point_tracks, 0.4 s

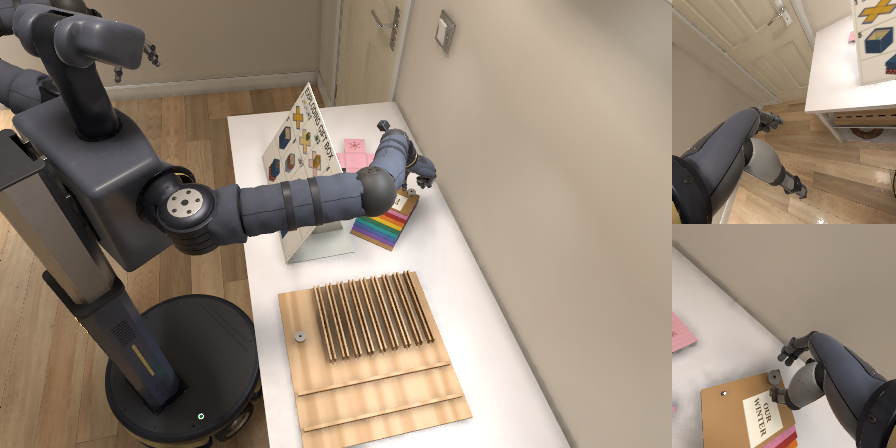R 226 -113 1296, -6 63 78, 93 -23 27, 41, tips 15 19 124, 24 74 125, 7 74 125, -10 40 66, -21 39 59. L -545 -423 1222, -6 63 78, -66 56 -50, 96, tips 15 12 123, 21 -106 124, 4 -106 125, -13 -107 122, -28 -104 102. Base. Camera 1002, 6 -63 -78
0: (421.5, 152.9, 1.203)
1: (403.3, 186.1, 1.287)
2: (421.9, 181.7, 1.304)
3: (0.015, 0.019, 0.124)
4: (0.024, 0.074, 0.125)
5: (0.007, 0.074, 0.125)
6: (-0.010, 0.040, 0.066)
7: (-0.021, 0.039, 0.059)
10: (122.8, 26.4, 1.129)
11: (117.0, 77.1, 1.193)
12: (154.6, 60.9, 1.251)
13: (0.015, 0.012, 0.123)
14: (0.021, -0.106, 0.124)
15: (0.004, -0.106, 0.125)
16: (-0.013, -0.107, 0.122)
17: (-0.028, -0.104, 0.102)
base: (0.000, 0.000, 0.000)

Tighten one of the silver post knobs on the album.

0: (420.2, 155.0, 1.197)
1: (404.7, 188.5, 1.282)
2: (418.1, 183.6, 1.298)
3: (0.015, 0.025, 0.124)
4: (0.024, 0.065, 0.125)
5: (0.007, 0.066, 0.125)
7: (-0.021, 0.040, 0.059)
10: (122.8, 26.4, 1.129)
11: (117.0, 77.1, 1.193)
12: (154.5, 60.9, 1.251)
